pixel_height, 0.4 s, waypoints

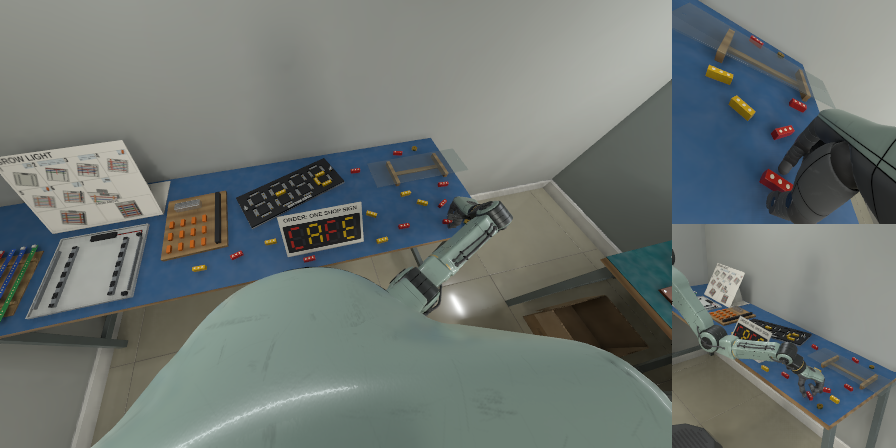R 465 774 481, 0 100 1, 21 -1 98, 13, tips 19 33 149, 21 78 150, 8 52 90, -13 48 80. Base. Camera 799, 0 86 51, 100 0 0

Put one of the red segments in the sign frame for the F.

R449220023500500500496t500504500i500497500m500500500r500500499
